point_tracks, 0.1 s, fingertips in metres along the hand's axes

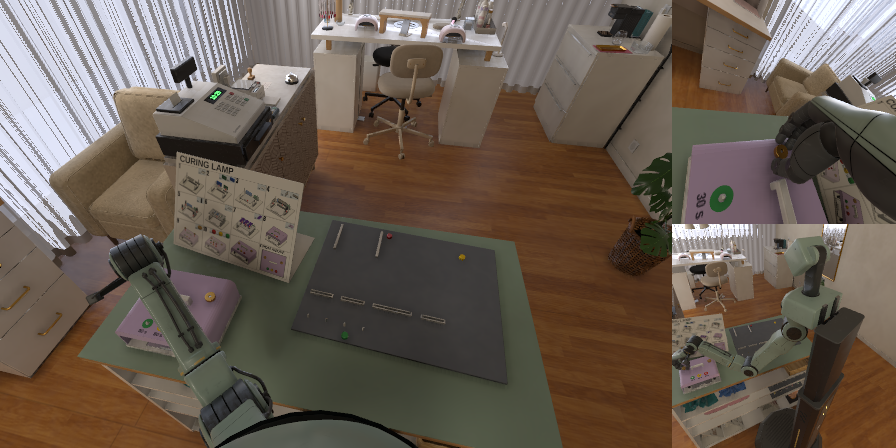R -469 155 832, -2 67 74, -63 -58 51, 25, tips 19 34 148, 31 78 150, 8 78 150, -13 50 70. Base. Camera 816, 0 -70 -72
0: (130.6, 255.7, 0.743)
1: (154.8, 289.8, 0.821)
2: (148.6, 277.9, 0.844)
3 thumb: (0.019, 0.034, 0.148)
4 index: (0.031, 0.078, 0.150)
5 middle: (0.008, 0.078, 0.150)
6 ring: (-0.013, 0.050, 0.070)
base: (0.000, 0.000, 0.000)

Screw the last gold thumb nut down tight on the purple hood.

0: (132.4, 255.1, 0.746)
1: (158.3, 288.1, 0.825)
2: (147.1, 279.5, 0.842)
3 thumb: (0.019, 0.033, 0.148)
6 ring: (-0.013, 0.050, 0.071)
